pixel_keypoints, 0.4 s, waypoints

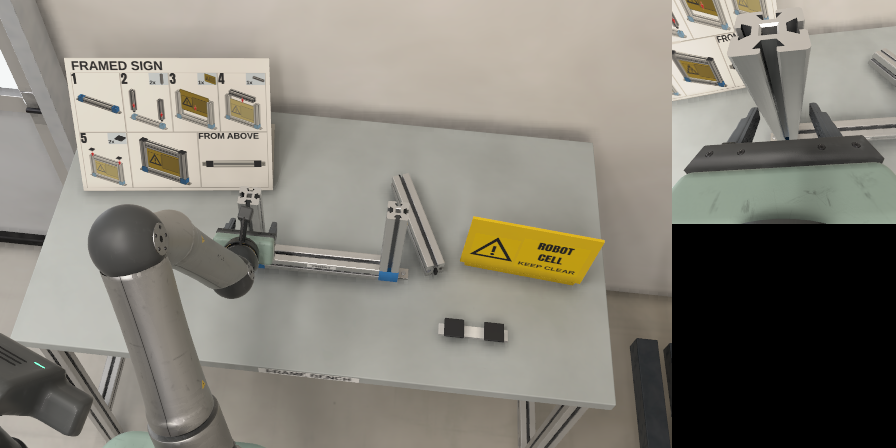R -165 5 1581, 7 -38 92, 99 10 -3, 72. Camera 1475, 2 -54 -84

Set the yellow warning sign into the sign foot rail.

R402479396388472410437478410
